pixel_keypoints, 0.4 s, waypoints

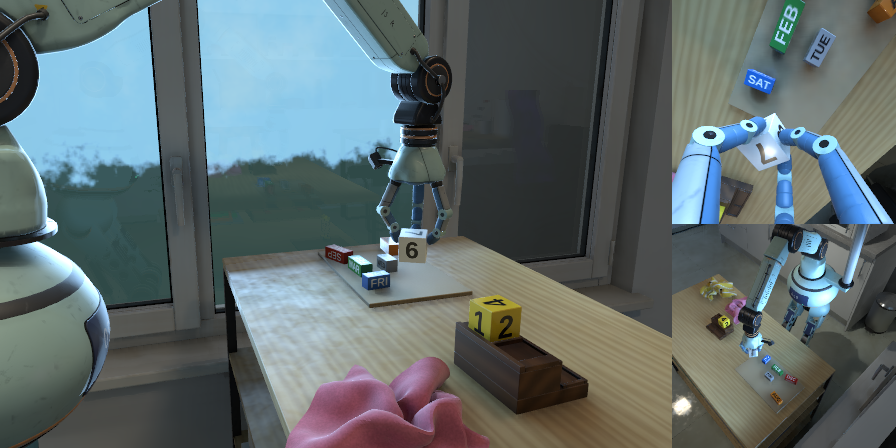R 134 15 949, 0 97 25, 96 -7 28, 27, tips 0 -31 146, 2 1 144, -26 16 146. Base. Camera 352, 0 -97 -24

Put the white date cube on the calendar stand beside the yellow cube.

R591393449578503460598504442t500514495i494496496m513486494 B500500500
